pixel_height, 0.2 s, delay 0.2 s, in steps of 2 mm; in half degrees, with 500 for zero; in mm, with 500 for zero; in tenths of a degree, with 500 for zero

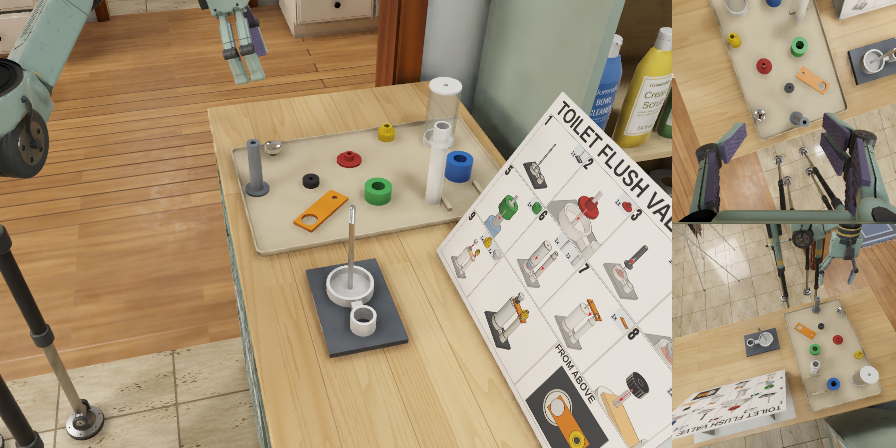R -125 486 933, 27 96 -10, -7 -8 -99, 92. Base. Camera 1565, 0 66 75, 100 -1 0

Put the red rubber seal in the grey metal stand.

R311072526506487471482 B500500500
